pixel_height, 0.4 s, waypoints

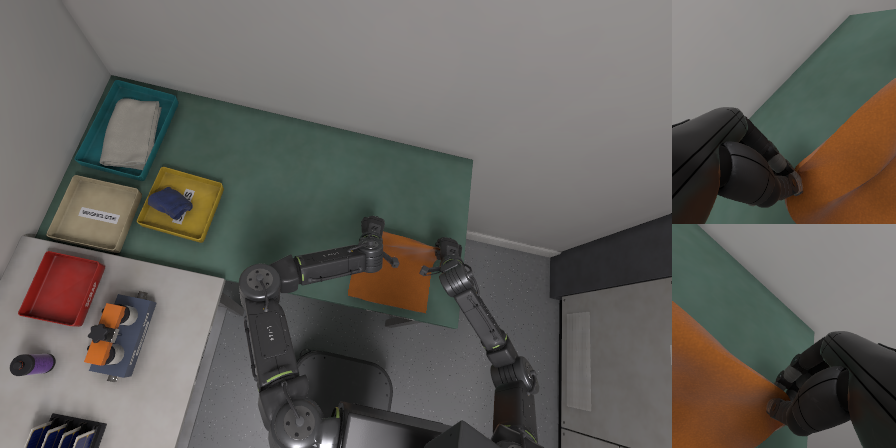R 441 1116 282, 4 99 14, 25 -15 96, 1, tips 13 35 103, 17 49 105, 3 48 104, -10 44 103, -23 46 92. L 239 1115 336, 4 99 15, -27 15 -95, 0, tips 12 -33 105, 15 -36 103, 4 -43 106, -10 -38 102, -23 -40 92. Base. Camera 1213, 10 95 30, 99 -11 0

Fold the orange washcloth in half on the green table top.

R437258114514500496499t501511495i500492497m500498499r500501500l500500500 L371239115513500496501t502481493i501505498m500506497r500500500l500500500 B500500500
